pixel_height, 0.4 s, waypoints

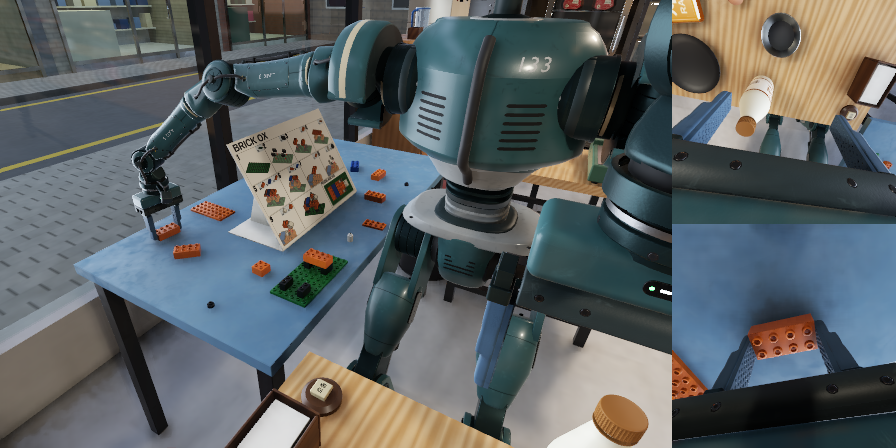R -468 557 924, 0 100 0, -61 0 -80, 63. L 156 215 151, 0 100 0, -87 0 50, 110. Base. Camera 575, 0 50 86, 100 0 0

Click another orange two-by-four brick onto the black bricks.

R162213077500500500490 L588404360 B499500500
